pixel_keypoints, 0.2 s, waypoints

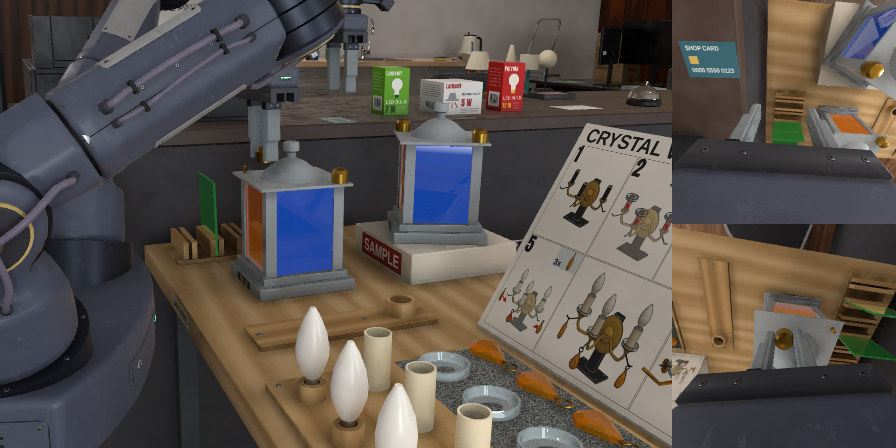R -102 -104 1061, -2 97 26, -60 -22 77, 24. L 10 -251 1337, -2 97 26, 40 24 -88, 60. Base. Camera 382, 2 -97 -26

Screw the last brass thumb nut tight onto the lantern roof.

R414251537426376545405373529 L506187500 B500500500
